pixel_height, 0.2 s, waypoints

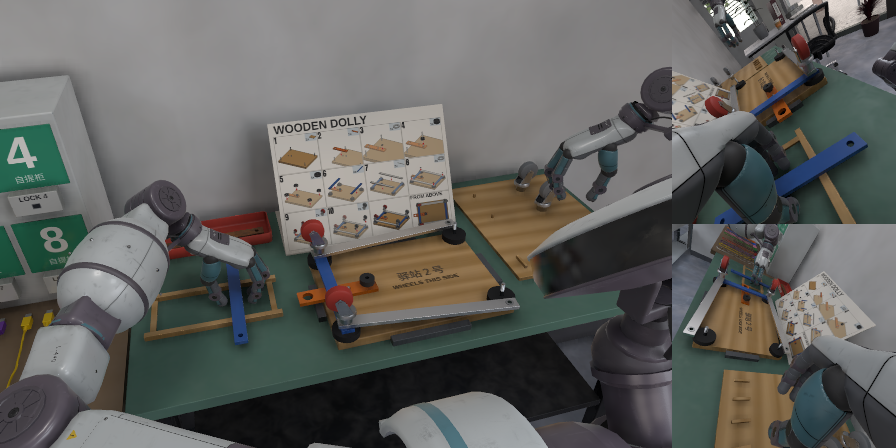R 493 607 978, 0 100 0, -96 0 27, 39, tips 21 28 153, 30 87 155, 6 87 154. L -223 746 828, 0 100 0, -97 0 -23, 41, tips 21 -28 153, 30 -89 155, 6 -89 154. Base. Camera 771, -1 57 82, 100 3 0

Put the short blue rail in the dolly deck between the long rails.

R576191164t500500500i500501500m500499500 L236294025500500500492t500496500i500506500m500505500 B500500500
